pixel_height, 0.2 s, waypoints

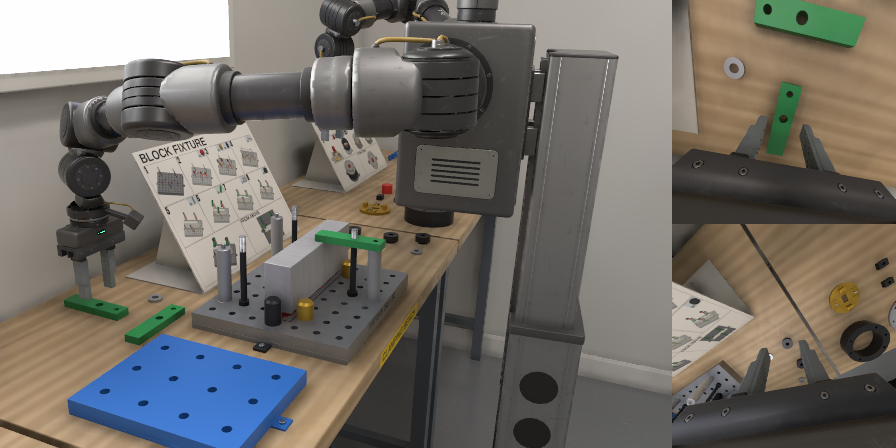R -2 272 1525, 0 100 1, 70 -1 71, 41. L -416 463 1006, 1 100 0, -41 0 -91, 47. Base. Camera 514, 1 32 95, 100 -3 0

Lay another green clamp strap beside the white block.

R331134242 L098298024500500500500 B500500500
